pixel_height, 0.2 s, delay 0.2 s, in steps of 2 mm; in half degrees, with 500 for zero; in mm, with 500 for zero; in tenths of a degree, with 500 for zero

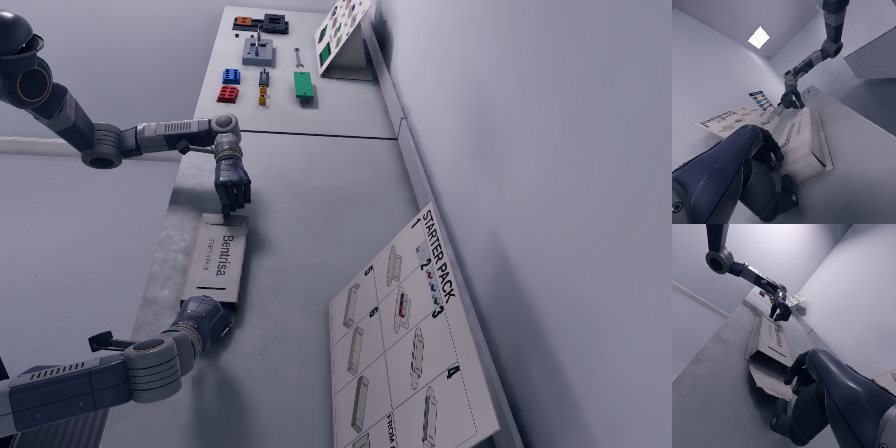R -157 754 627, 8 92 39, 18 -40 90, 11, tips 17 29 107, 18 65 108, 7 44 74, -10 40 66, -21 39 60. L -168 760 956, 12 83 -55, -18 56 81, 11, tips 18 -28 106, 17 -65 108, 6 -43 74, -10 -41 66, -22 -39 60. Base. Camera 1634, 6 61 79, 99 -10 0

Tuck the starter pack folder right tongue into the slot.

R201339430497513501501t500499500i500500500m499500500r500500500l500501499 L226221435501500500501t500500500i499499503m500500499r500500499l500500500 B500500500
